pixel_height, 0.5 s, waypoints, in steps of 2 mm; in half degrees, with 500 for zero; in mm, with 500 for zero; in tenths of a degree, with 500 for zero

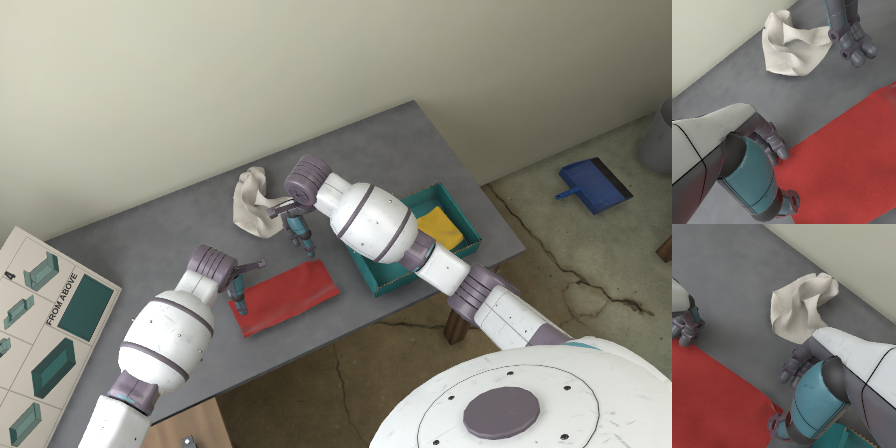R -123 1194 665, 19 88 -43, -46 47 75, 47, tips 21 24 153, 30 91 154, 6 92 155. L -283 1236 540, 13 94 -31, 37 -34 -87, 47, tips 21 -24 153, 30 -92 154, 5 -91 155. Base. Camera 2007, -3 85 52, 100 4 0

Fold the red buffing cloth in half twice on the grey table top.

R303244406t500500500i500500500m500500500 L236300385500500500501t500499500i500499500m500500500 B500500500
